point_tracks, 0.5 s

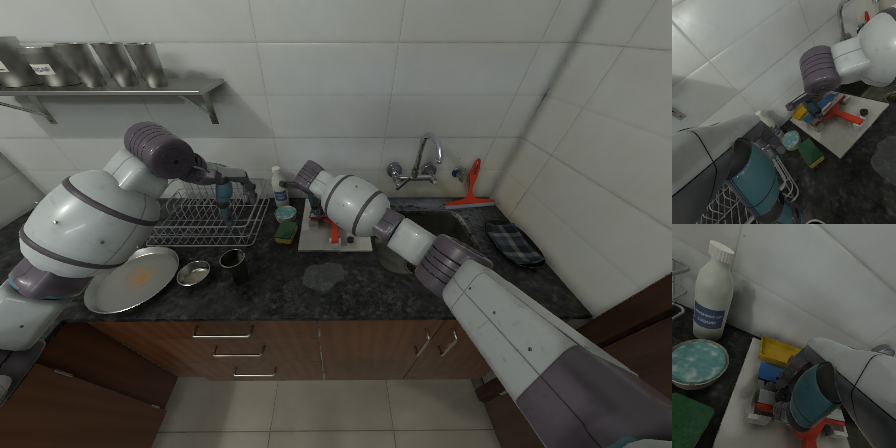R -66 -52 911, 0 74 67, 27 -65 71, 18, tips 22 41 153, 34 80 154, 9 79 154. L -276 -44 646, 0 74 67, -26 65 -72, 87, tips 22 -5 153, 30 -111 155, 6 -112 154. Base. Head 0 42. Camera 644, 0 -74 -67
0: (317.3, 185.0, 0.831)
1: (317.3, 213.1, 0.898)
2: (320.3, 207.4, 0.925)
3: (0.022, 0.041, 0.153)
4: (0.034, 0.080, 0.154)
5: (0.009, 0.079, 0.154)
10: (225.7, 170.4, 0.565)
11: (228.3, 219.6, 0.608)
12: (249.2, 197.4, 0.684)
13: (0.022, -0.005, 0.153)
14: (0.030, -0.111, 0.155)
15: (0.006, -0.112, 0.154)
base: (0.000, 0.000, 0.000)
head: (-0.002, 0.735)

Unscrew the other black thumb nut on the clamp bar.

0: (317.9, 185.0, 0.831)
1: (320.7, 211.8, 0.904)
2: (318.2, 208.8, 0.919)
3: (0.023, 0.052, 0.150)
4: (0.033, 0.074, 0.153)
5: (0.009, 0.073, 0.152)
10: (225.9, 170.4, 0.565)
11: (228.4, 219.6, 0.607)
12: (249.4, 197.3, 0.684)
13: (0.022, -0.004, 0.153)
15: (0.006, -0.111, 0.154)
